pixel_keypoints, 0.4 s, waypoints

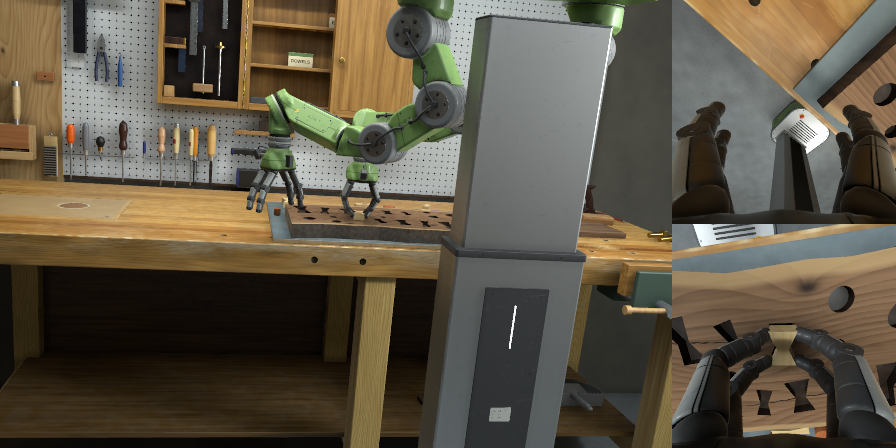R 66 -35 1901, -8 97 22, -100 -7 -5, 22, tips 18 -20 146, 18 18 146, -18 19 146, -18 -21 146. L -159 -53 1720, -8 97 21, 67 -11 74, 126, tips 18 74 147, 18 -74 147, -18 -74 147, -18 74 147. Base. Camera 1315, 8 -97 -22

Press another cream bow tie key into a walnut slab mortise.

R525418499527480499517478499t500508497i499489497m499489497r499514496 L442401500 B500500500
